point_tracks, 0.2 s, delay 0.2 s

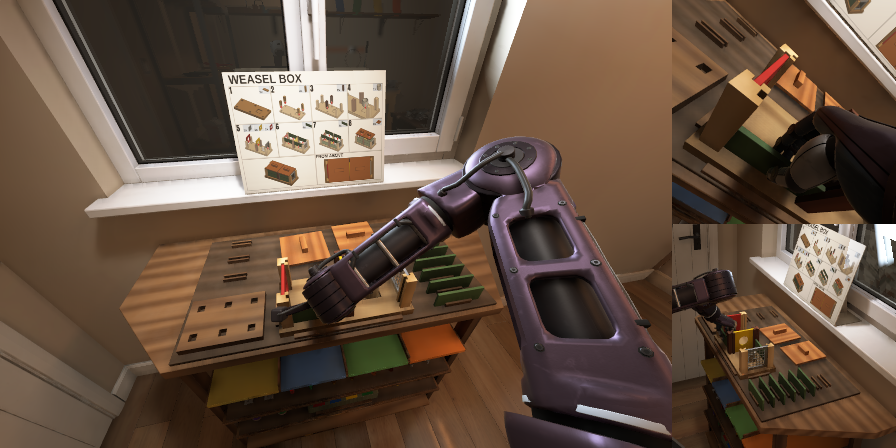R -39 182 506, -3 80 60, -15 -59 79, 10, tips 12 27 105, 20 48 106, 5 50 105, -9 35 50, -18 34 45. Base. Head -12 36. Camera 509, 0 -81 -59
0: (315.7, 268.8, 0.434)
1: (317.7, 312.8, 0.494)
2: (316.4, 300.7, 0.518)
3: (0.012, 0.027, 0.105)
4: (0.020, 0.048, 0.106)
5: (0.005, 0.050, 0.105)
6: (-0.009, 0.035, 0.050)
7: (-0.018, 0.034, 0.045)
base: (0.000, 0.000, 0.000)
head: (-0.214, 0.630)

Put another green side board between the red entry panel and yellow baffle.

0: (315.8, 265.9, 0.430)
1: (317.9, 312.0, 0.487)
2: (316.3, 297.2, 0.517)
3: (0.013, 0.025, 0.105)
4: (0.020, 0.054, 0.106)
5: (0.005, 0.054, 0.105)
6: (-0.009, 0.035, 0.053)
7: (-0.017, 0.032, 0.049)
